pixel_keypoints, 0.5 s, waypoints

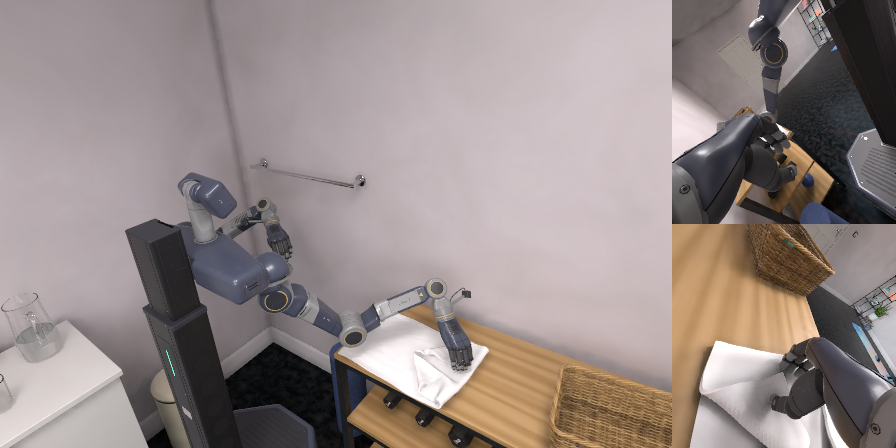R 391 431 1309, 9 91 41, 36 35 -86, 40, tips 15 19 124, 21 74 125, 4 75 125, -13 75 122, -28 77 109. L -222 142 1595, 20 97 11, -31 -4 95, 26, tips 15 -26 124, 21 -67 125, 4 -67 126, -13 -67 122, -28 -70 109. Camera 999, -8 -90 -42

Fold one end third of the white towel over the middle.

R621654503618696490622702517t503534490i499481496m500489498r500492500l500492500 L436508500441552497443554503t500500500i500500500m500500500r500500500l500500500
